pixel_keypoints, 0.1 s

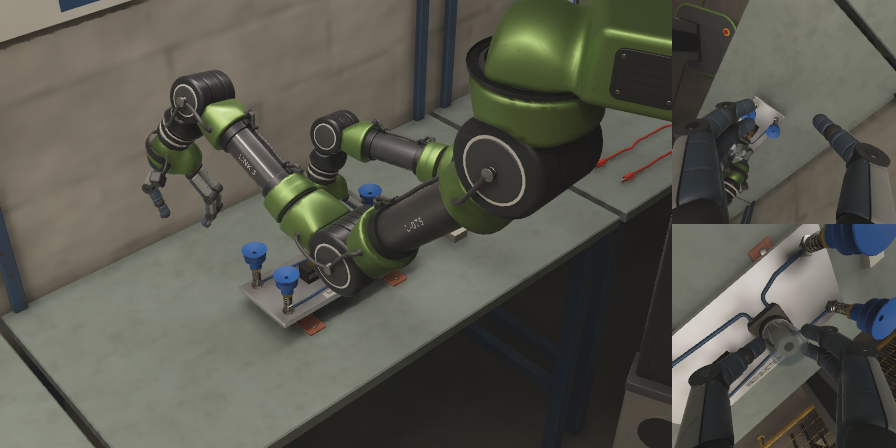R 21 14 1924, 38 70 60, 91 -41 -10, 37, tips 0 -28 145, 12 27 147, -12 26 146. L -249 -19 1591, 8 81 58, -95 -11 29, 64, tips 0 41 145, 12 -40 146, -12 -40 146. Base. Camera 1284, -2 -80 -60

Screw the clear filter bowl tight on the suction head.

R486438507500512503518505498t500519494i500484496m500486496 L338390500327477500374485500t500500500i500500500m500500500 B500500500
